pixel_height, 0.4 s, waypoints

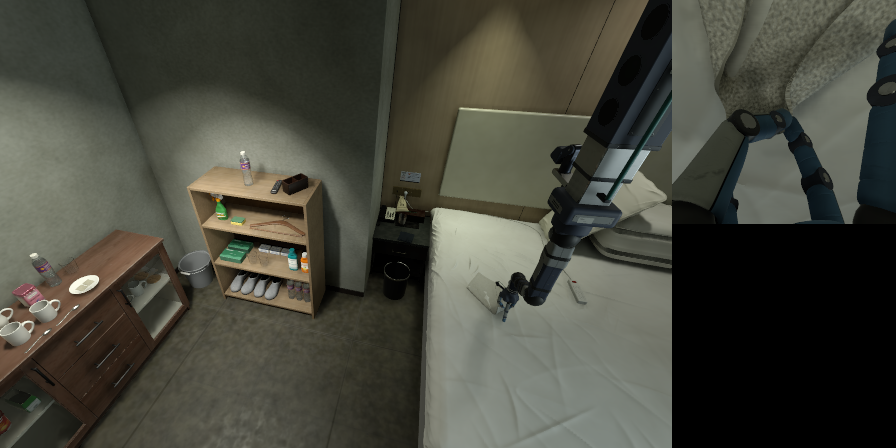R 1007 1497 1169, 0 100 0, 92 0 -38, 0, tips 0 -1 145, 101 0 140, -2 9 150, -101 0 140. Base. Camera 1529, 0 60 80, 100 0 0

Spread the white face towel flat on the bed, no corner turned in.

R505306026500513500500t500524480i500500500m503456463r499500499 B500500500
